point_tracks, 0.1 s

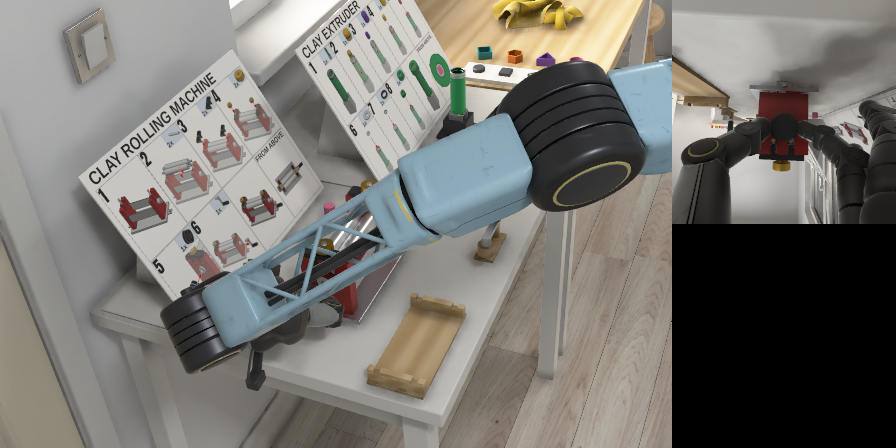R -40 110 1286, 41 -4 91, -90 -20 39, 27, tips 0 -26 175, 30 94 176, 0 24 177, -30 94 177. Base. Camera 917, -9 -80 -59
0: (268.0, 310.0, 1.177)
1: (322.1, 302.7, 1.277)
2: (293.3, 295.2, 1.296)
3: (0.000, -0.026, 0.175)
4: (0.030, 0.094, 0.176)
5: (0.000, 0.024, 0.177)
6: (-0.030, 0.094, 0.177)
base: (0.000, 0.000, 0.000)

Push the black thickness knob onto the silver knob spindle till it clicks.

0: (268.3, 310.1, 1.177)
1: (317.9, 301.5, 1.280)
2: (297.9, 296.3, 1.293)
3: (0.000, -0.018, 0.173)
4: (0.030, 0.093, 0.177)
5: (0.000, 0.009, 0.172)
6: (-0.030, 0.092, 0.177)
